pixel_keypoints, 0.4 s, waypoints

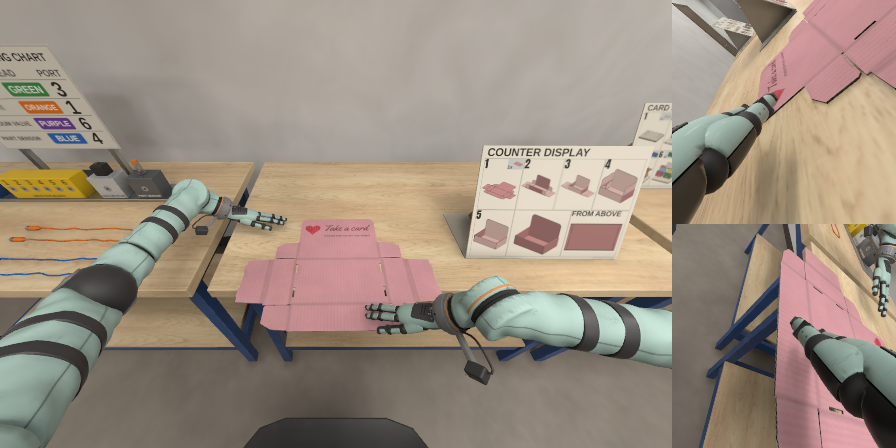R 146 228 469, 5 73 68, -88 -29 37, 25, tips 46 87 63, 23 121 82, 4 129 86. L -239 29 696, 16 67 72, -95 30 -6, 25, tips 46 -87 63, 23 -121 81, 4 -129 86. Base. Head 0 37. Camera 1375, 0 -71 -70

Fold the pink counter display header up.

R576633549574676542557663537t500500500i500499500m500499501 L411481526422524523433519522t499500500i500500500m500501500 B500500500 E502500
